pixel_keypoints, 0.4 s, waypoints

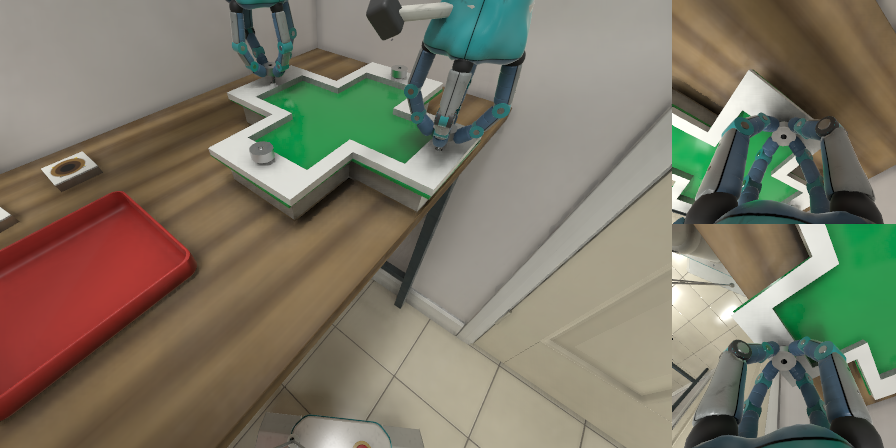R 117 -103 301, -1 65 76, 45 -68 58, 19, tips 0 -16 122, 16 0 122, 0 16 122, -16 0 122. L -98 -238 419, 0 65 76, -71 -53 46, 19, tips 0 16 122, 16 0 122, 0 -16 122, -16 0 122. Base. Head 5 49. Camera 242, 0 -65 -76

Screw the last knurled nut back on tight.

R651158522603373531607357501t500510495i484501492m499484491r518501490 L415118500428259492439265508t500488494i485500492m500518491r516500491 B500500500
